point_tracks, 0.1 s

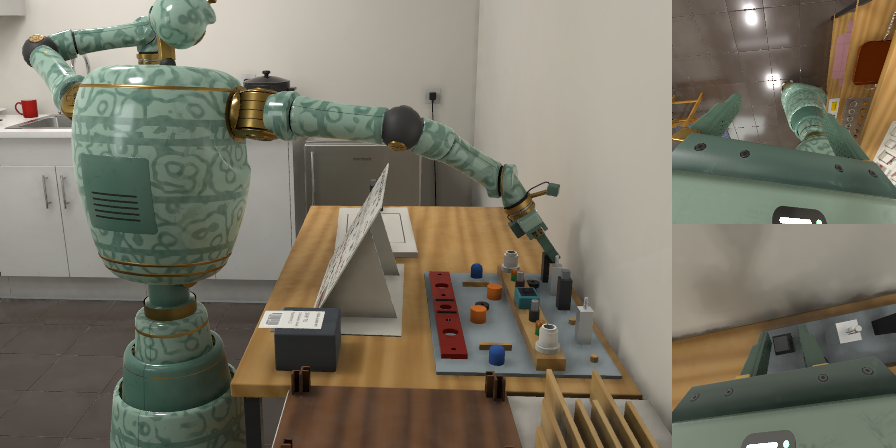R 500 66 1611, 59 78 18, -8 28 -96, 37. L -533 -343 2032, 2 96 28, 92 9 -37, 110. Base. Camera 609, -2 -96 -28
0: (522.5, 210.8, 1.589)
1: (548.0, 247.5, 1.638)
2: (553.4, 255.5, 1.584)
10: (148.9, 63.7, 1.998)
11: (171.4, 106.3, 2.008)
12: (134.7, 105.1, 2.056)
base: (0.000, 0.000, 0.000)

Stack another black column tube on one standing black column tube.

0: (522.0, 218.1, 1.594)
1: (547.5, 254.6, 1.643)
2: (552.9, 262.8, 1.588)
